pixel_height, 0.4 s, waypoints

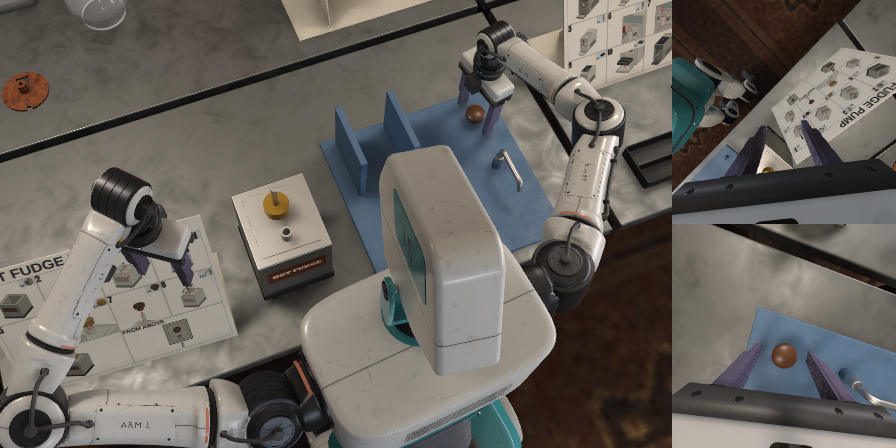R 310 1438 963, 0 100 0, 52 0 -86, 84. L -278 1102 443, 0 100 0, -96 0 26, 63. Base. Camera 1460, -1 90 43, 100 1 0

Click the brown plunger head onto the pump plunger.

R474113022500500500460 L164270358 B500500500
